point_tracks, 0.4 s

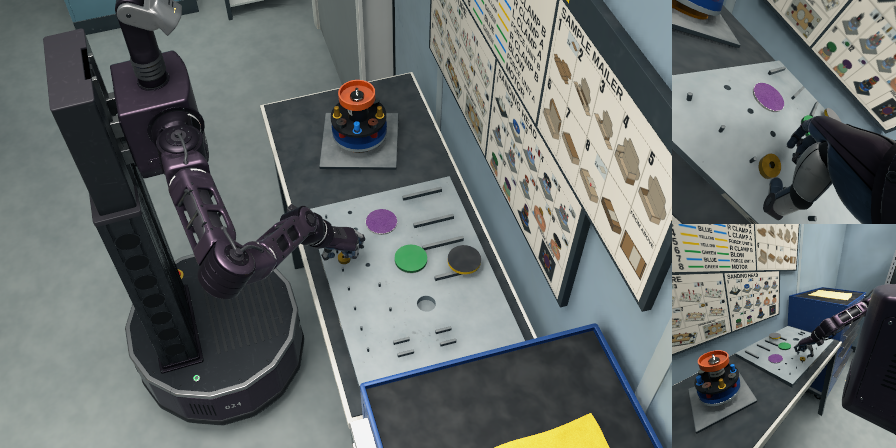R 18 69 1901, 6 62 78, 94 -30 16, 28, tips 13 12 91, 13 67 91, 5 36 62, -8 34 56, -18 33 50. Base. Camera 1577, -7 -62 -78
0: (339.8, 220.9, 1.807)
1: (333.3, 256.1, 1.897)
2: (352.5, 249.7, 1.905)
3: (0.013, 0.012, 0.091)
4: (0.013, 0.067, 0.091)
5: (0.005, 0.036, 0.062)
6: (-0.008, 0.034, 0.056)
7: (-0.018, 0.033, 0.050)
base: (0.000, 0.000, 0.000)

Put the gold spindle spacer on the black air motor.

0: (340.4, 224.6, 1.819)
1: (333.8, 259.4, 1.910)
2: (353.0, 253.0, 1.917)
5: (0.005, 0.037, 0.062)
